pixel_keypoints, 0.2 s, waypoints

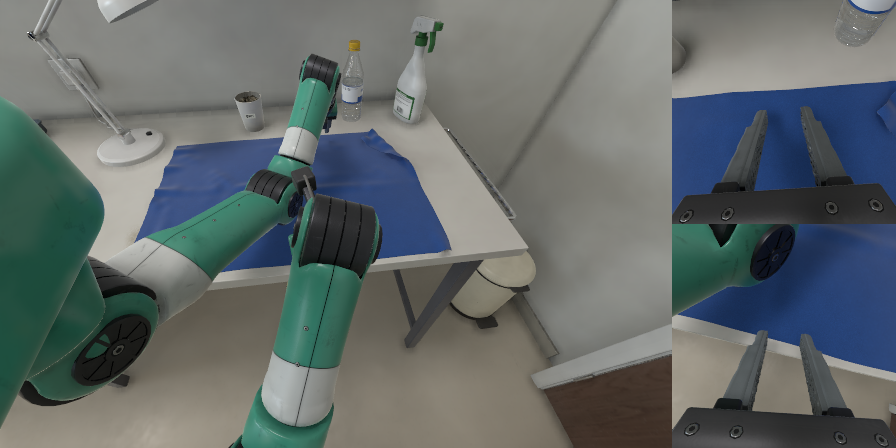R -36 42 466, -15 13 98, 96 -21 18, 37. L -50 -261 732, -9 4 100, 99 -10 9, 37. Base. Head 80 50. Camera 559, 0 -64 -77

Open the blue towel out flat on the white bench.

R483528500 L481327500 B542496492
